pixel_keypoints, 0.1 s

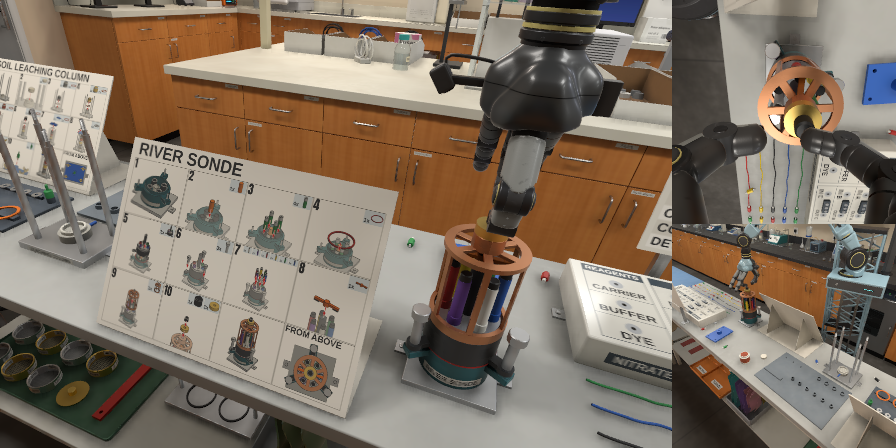R 185 -11 441, -6 86 51, 36 -46 81, 28, tips 0 -27 158, 30 125 156, 0 25 160, -30 124 157. Base. Camera 480, 6 -86 -51

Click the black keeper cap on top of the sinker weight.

R694327503661503498662472506t500500500i500500500m500500500r500500500 B500500500
